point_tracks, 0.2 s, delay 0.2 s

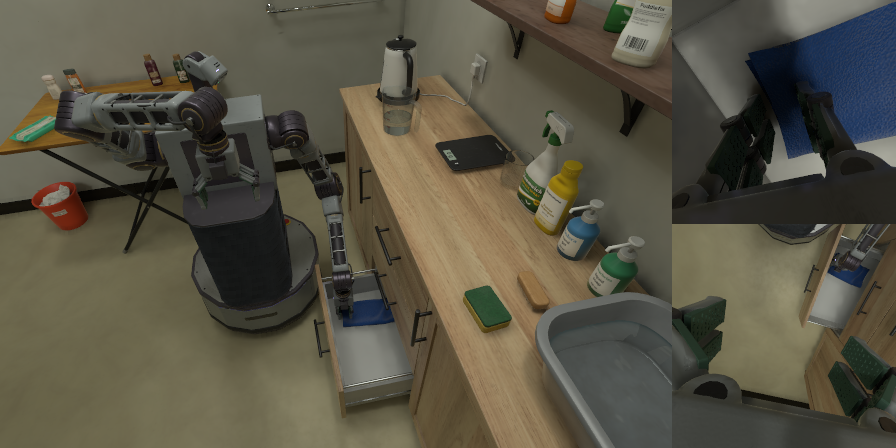R -253 -61 923, 5 72 70, 98 -16 9, 112. L 39 390 1682, 6 72 69, 100 -10 1, 35. Camera 1578, -6 -72 -69
0: (217.1, 156.3, 0.839)
1: (202.8, 202.2, 0.917)
2: (257.7, 193.5, 0.929)
10: (342.4, 295.2, 1.599)
11: (349.9, 310.7, 1.682)
12: (337.6, 311.9, 1.682)

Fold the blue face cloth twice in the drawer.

10: (342.6, 295.6, 1.602)
11: (350.0, 311.0, 1.685)
12: (337.7, 312.2, 1.685)
